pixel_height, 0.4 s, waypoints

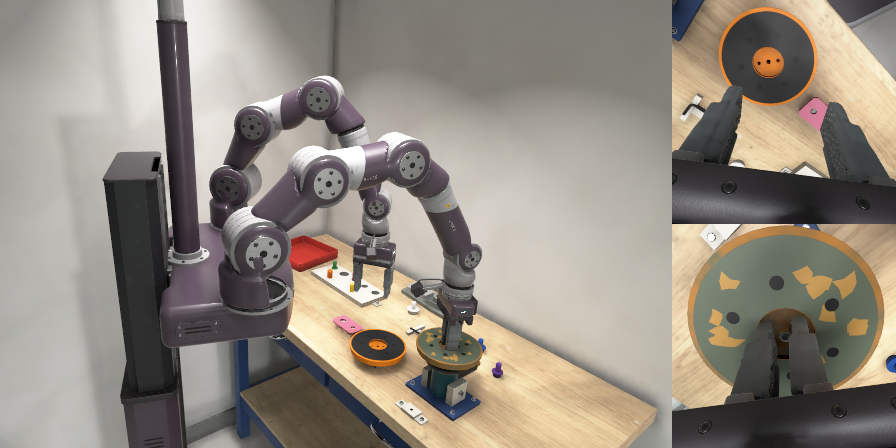R 287 638 961, 0 100 -1, -15 1 99, 15. L 114 578 1099, 1 100 0, -93 1 36, 66. Base. Camera 787, 1 35 94, 100 -4 0

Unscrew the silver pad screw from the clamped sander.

R449341149500612500500 L371287209 B500500500
